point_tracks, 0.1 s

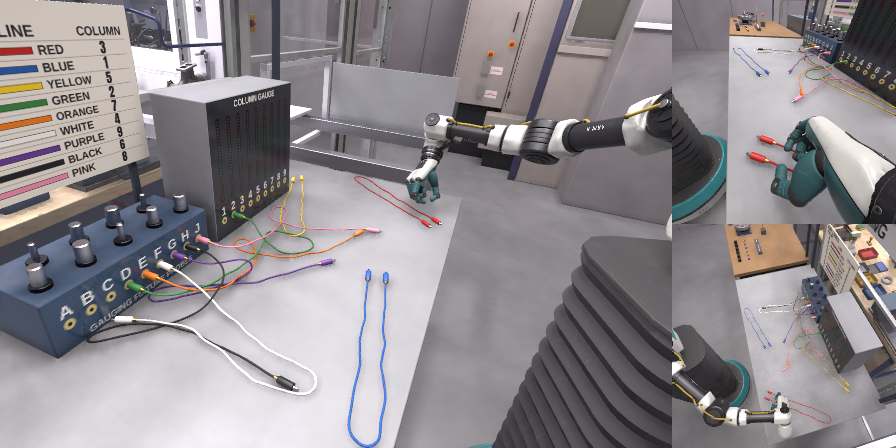R 277 -60 1134, 20 98 6, -85 20 -49, 11, tips 17 29 107, 18 65 108, 6 44 74, -10 41 66, -21 39 60. Base. Camera 515, 8 -87 -48
0: (419.6, 163.8, 1.127)
1: (430.7, 202.3, 1.141)
2: (423.3, 204.1, 1.126)
3: (0.017, 0.029, 0.107)
4: (0.018, 0.065, 0.108)
5: (0.006, 0.044, 0.074)
6: (-0.010, 0.041, 0.066)
7: (-0.021, 0.039, 0.060)
base: (0.000, 0.000, 0.000)

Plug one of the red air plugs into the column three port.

0: (421.8, 167.1, 1.121)
1: (433.0, 205.7, 1.136)
2: (425.5, 207.6, 1.121)
3: (0.017, 0.028, 0.107)
6: (-0.010, 0.040, 0.066)
